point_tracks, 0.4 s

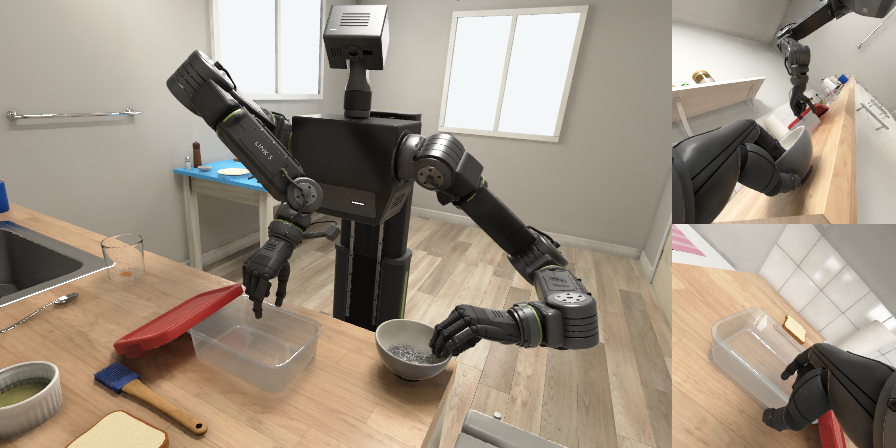R -116 143 682, -9 97 24, -49 17 -86, 27, tips 13 12 105, 13 66 105, 5 37 62, -8 34 55, -18 33 50. L 166 196 627, -70 68 23, 72 66 23, 10, tips 12 -24 106, 18 -46 107, 4 -46 106, -10 -47 102, -23 -51 92. Camera 421, 4 -94 -33
0: (271.6, 239.5, 0.653)
1: (276.1, 301.1, 0.702)
2: (259.1, 310.5, 0.662)
3: (0.013, 0.012, 0.105)
4: (0.013, 0.066, 0.105)
5: (0.005, 0.037, 0.062)
6: (-0.008, 0.034, 0.055)
7: (-0.018, 0.033, 0.050)
10: (498.7, 298.4, 0.599)
11: (444.9, 351.4, 0.630)
12: (432.8, 340.5, 0.624)
13: (0.012, -0.024, 0.106)
14: (0.018, -0.046, 0.107)
15: (0.004, -0.046, 0.106)
16: (-0.010, -0.047, 0.102)
17: (-0.023, -0.051, 0.092)

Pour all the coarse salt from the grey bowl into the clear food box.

0: (271.8, 242.1, 0.654)
1: (276.3, 303.4, 0.703)
2: (259.5, 312.8, 0.663)
5: (0.006, 0.037, 0.063)
6: (-0.009, 0.034, 0.055)
10: (498.8, 298.6, 0.599)
11: (443.0, 349.8, 0.629)
12: (434.8, 342.4, 0.625)
13: (0.017, -0.063, 0.085)
14: (0.016, -0.024, 0.096)
15: (0.004, -0.037, 0.100)
16: (-0.010, -0.039, 0.102)
17: (-0.023, -0.050, 0.091)
